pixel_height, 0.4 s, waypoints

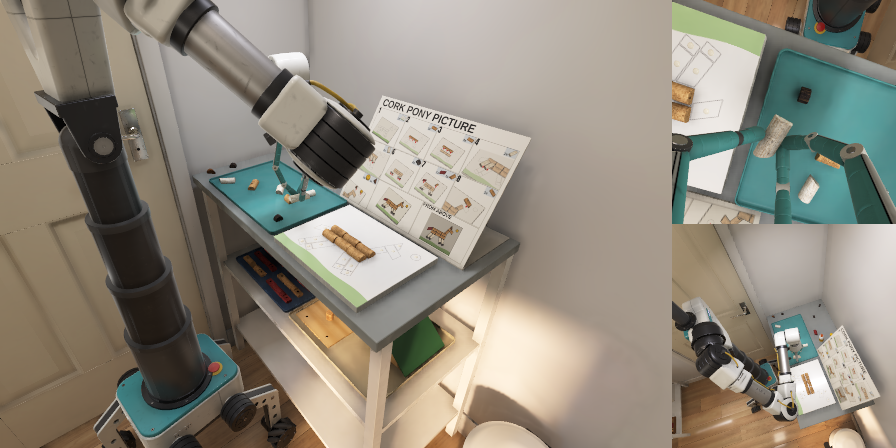R -100 460 856, 0 100 1, -46 -1 89, 13, tips 0 -30 199, 5 1 200, -5 1 200. Base. Camera 532, 0 55 84, 100 0 0

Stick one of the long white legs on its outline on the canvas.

R309217060499525500487t500502500i493498498m507498498
